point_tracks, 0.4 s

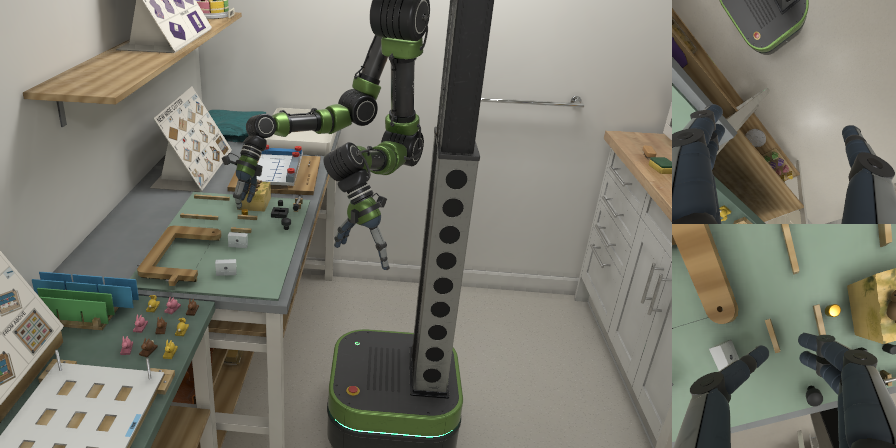R -288 -74 1953, -19 83 52, 29 -46 84, 32, tips 0 -25 146, 12 24 146, -12 25 147. L 65 70 1572, -2 86 51, 72 37 -59, 126, tips 0 75 145, 12 -74 147, -12 -74 147. Base. Camera 949, 3 -89 -46
0: (246.4, 165.0, 1.891)
1: (238.3, 202.8, 1.931)
2: (245.3, 195.6, 1.975)
3: (0.000, -0.025, 0.146)
4: (0.012, 0.024, 0.146)
5: (-0.012, 0.025, 0.147)
10: (363.4, 209.1, 1.510)
11: (383.8, 262.9, 1.529)
12: (339.9, 239.9, 1.614)
13: (0.000, 0.075, 0.145)
14: (0.012, -0.074, 0.147)
15: (-0.012, -0.074, 0.147)
base: (0.000, 0.000, 0.000)

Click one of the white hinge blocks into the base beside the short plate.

0: (243.7, 183.4, 1.813)
1: (235.2, 222.7, 1.850)
2: (239.8, 214.4, 1.895)
3: (0.000, -0.025, 0.145)
4: (0.012, 0.024, 0.147)
5: (-0.012, 0.024, 0.147)
10: (363.4, 209.2, 1.510)
11: (383.8, 263.0, 1.529)
12: (339.9, 240.0, 1.614)
